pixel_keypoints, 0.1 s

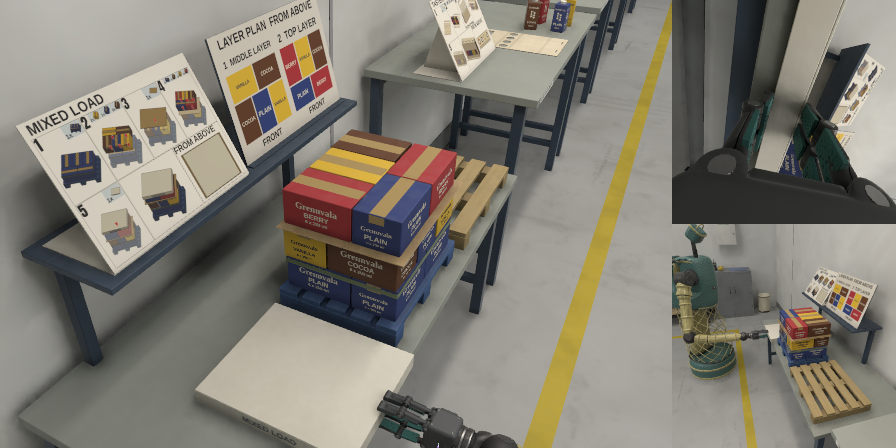R 110 386 1244, -88 -27 39, 0 -83 -56, 37. Base. Camera 1040, 0 -83 -56

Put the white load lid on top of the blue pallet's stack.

R607810497551785494553765501 B500500500
